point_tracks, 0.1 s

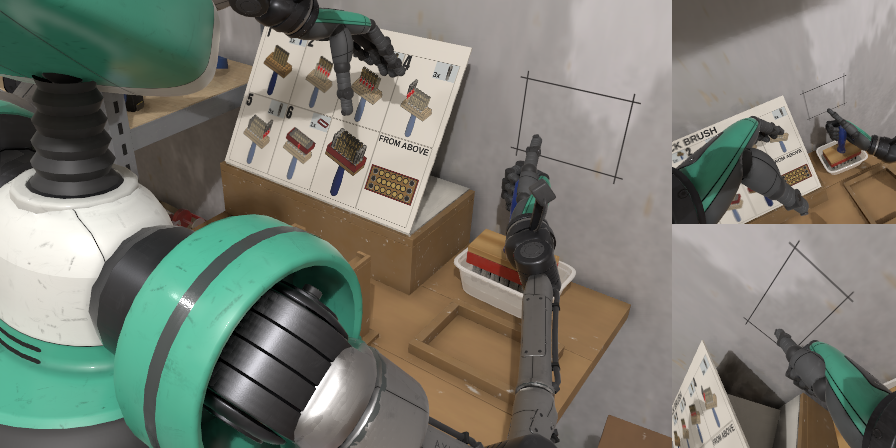R 241 -84 1044, -55 -48 68, 83 -37 41, 0, tips 66 95 80, 23 46 69, 5 44 69, -11 41 69, -28 43 70. L 51 -192 942, 40 82 41, -62 57 -53, 96, tips 15 12 123, 21 -104 125, 4 -106 126, -12 -107 122, -28 -105 102. Base. Camera 692, -1 -85 -53
0: (550.6, 204.2, 0.962)
1: (486.2, 170.6, 1.040)
2: (495.8, 166.3, 1.048)
3: (0.066, 0.095, 0.080)
4: (0.023, 0.046, 0.069)
5: (0.005, 0.044, 0.069)
6: (-0.011, 0.041, 0.069)
7: (-0.028, 0.043, 0.070)
10: (337.5, 3.4, 0.893)
11: (346.0, 105.4, 0.911)
12: (395.6, 66.8, 0.973)
13: (0.015, 0.012, 0.123)
14: (0.021, -0.104, 0.125)
15: (0.004, -0.106, 0.126)
16: (-0.012, -0.107, 0.122)
17: (-0.028, -0.105, 0.102)
base: (0.000, 0.000, 0.000)

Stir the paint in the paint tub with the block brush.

0: (552.4, 205.4, 0.955)
1: (487.3, 171.8, 1.033)
2: (496.9, 167.4, 1.042)
3: (0.063, 0.096, 0.080)
4: (0.023, 0.046, 0.067)
5: (0.005, 0.044, 0.066)
6: (-0.011, 0.041, 0.066)
7: (-0.028, 0.044, 0.069)
10: (337.4, 3.3, 0.892)
11: (345.9, 105.3, 0.911)
12: (395.5, 66.7, 0.973)
13: (0.015, 0.012, 0.122)
14: (0.022, -0.106, 0.124)
16: (-0.013, -0.106, 0.122)
17: (-0.028, -0.104, 0.102)
